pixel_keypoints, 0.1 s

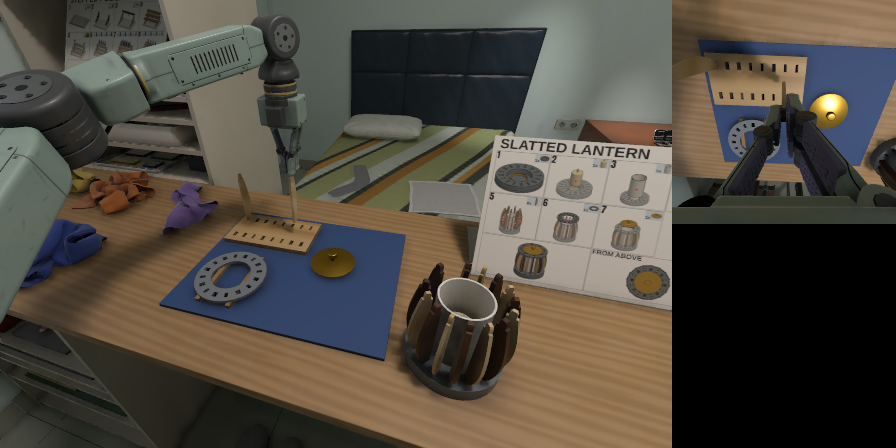R -104 -131 686, 2 82 57, 97 12 -21, 5. Base. Camera 1265, -2 -82 -57

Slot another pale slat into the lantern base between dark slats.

R470335444471421448479421452 B500500500
